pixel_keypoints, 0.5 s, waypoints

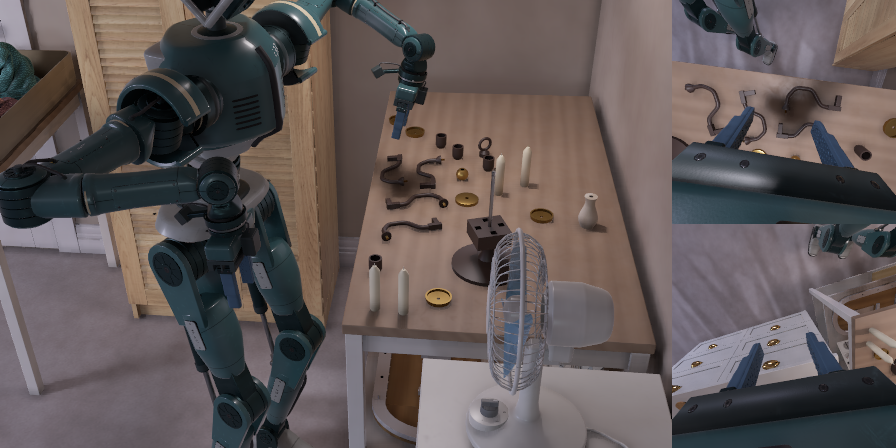R -160 109 1442, 12 85 52, 22 -53 82, 60. L 158 -240 2116, -18 85 50, 23 -46 86, 80. Base. Camera 1940, -3 -84 -54

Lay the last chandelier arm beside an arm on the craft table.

R392505500 L562251477562307480560333481 B500500500
